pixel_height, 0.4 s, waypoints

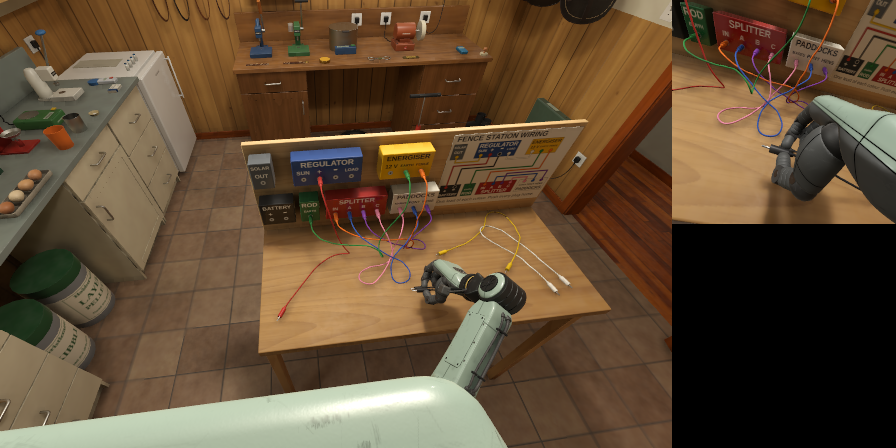R 255 773 435, -36 93 0, 8 3 100, 0, tips 22 41 128, 25 67 131, 8 53 78, -13 51 69. Base. Head 83 48. Camera 847, 0 74 67, 100 0 0

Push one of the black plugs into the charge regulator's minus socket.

R416277117496511499500t501508497i501494496m500501499r500501499 B500500500
